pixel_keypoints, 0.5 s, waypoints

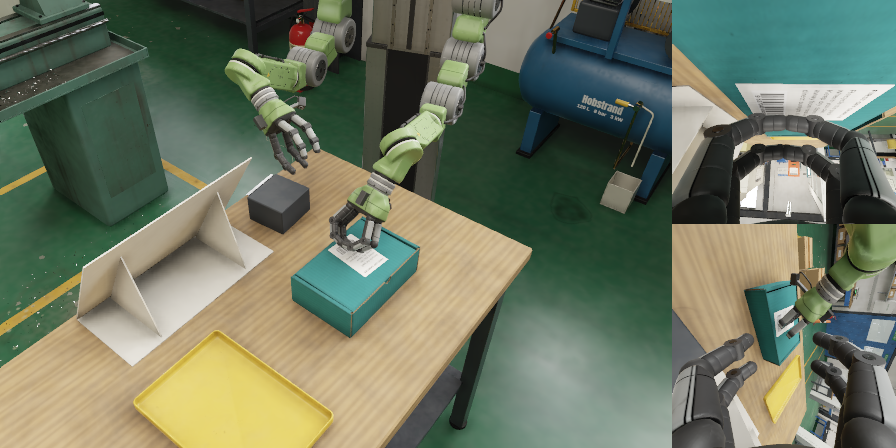R -76 -151 1354, 54 84 -8, 37 -33 -87, 65, tips 19 -41 147, 18 40 147, -18 40 147, -18 -41 146. L 17 54 1304, -50 86 10, 72 47 -51, 0, tips 18 6 129, 18 -4 129, -18 -5 131, -18 5 130. Base. Camera 1018, 0 -74 -67

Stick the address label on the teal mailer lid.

R439336500461412502473387498t500499500i500500500m500501500r500500500 L529465511505537511499531511t500487491i500522484m500523482r500477482 B500500500
